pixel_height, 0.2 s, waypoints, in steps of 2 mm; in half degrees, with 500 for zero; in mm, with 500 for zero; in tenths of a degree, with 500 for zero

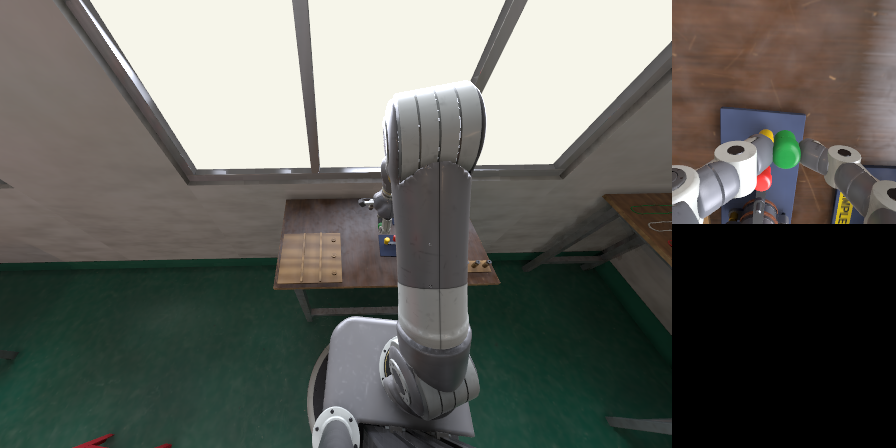R 179 713 520, 0 100 1, -1 -1 100, 14, tips 0 -19 175, 30 95 176, 0 19 177, -30 102 174. Base. Camera 1596, 0 81 59, 100 0 0

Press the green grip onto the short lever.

R393225444501500500486t500527487i500500500m500459477r500498501 B500500500
